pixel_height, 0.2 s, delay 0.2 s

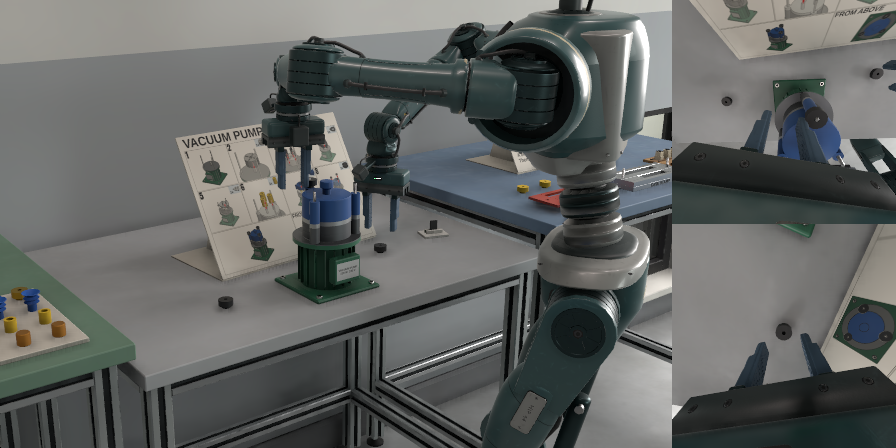R 97 591 1828, 0 100 0, -93 0 36, 46. L -81 450 1655, -1 100 0, 93 1 37, 35. Base. Camera 655, 0 31 95, 100 0 0

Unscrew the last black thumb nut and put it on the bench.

R380223064 L307179205500501499501 B500500500
